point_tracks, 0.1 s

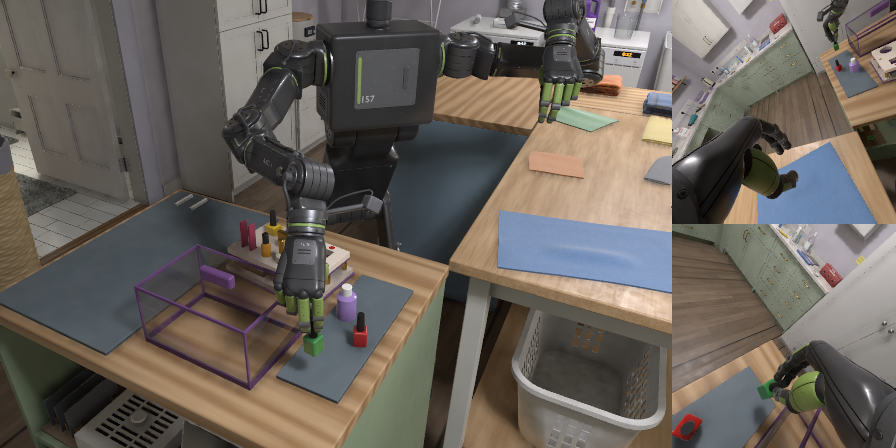R -37 154 870, -1 87 50, -7 50 -86, 6, tips 15 35 125, 24 56 125, 6 56 126, -10 43 57, -22 42 52. L 444 -236 1162, -1 87 49, 17 -49 86, 32, tips 15 -23 124, 24 -70 125, 7 -70 125, -10 -41 66, -21 -39 60. Base. Camera 698, 1 -87 -50
0: (311.0, 256.8, 0.810)
1: (312.7, 314.3, 0.882)
2: (311.0, 325.0, 0.859)
3: (0.015, 0.035, 0.125)
4: (0.024, 0.056, 0.125)
5: (0.006, 0.056, 0.126)
6: (-0.010, 0.043, 0.057)
7: (-0.022, 0.042, 0.052)
10: (555.5, 54.5, 1.103)
11: (541.8, 108.4, 1.184)
12: (545.7, 116.1, 1.140)
13: (0.015, -0.023, 0.124)
14: (0.024, -0.070, 0.125)
15: (0.007, -0.070, 0.125)
16: (-0.010, -0.041, 0.066)
17: (-0.021, -0.039, 0.060)
base: (0.000, 0.000, 0.000)

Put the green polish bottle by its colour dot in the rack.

0: (315.5, 236.8, 0.810)
1: (316.2, 297.1, 0.879)
2: (315.8, 304.9, 0.862)
3: (0.015, 0.042, 0.122)
4: (0.023, 0.053, 0.124)
5: (0.006, 0.052, 0.124)
6: (-0.010, 0.042, 0.057)
7: (-0.022, 0.041, 0.052)
10: (555.6, 54.6, 1.103)
11: (541.9, 108.4, 1.185)
12: (545.9, 116.1, 1.140)
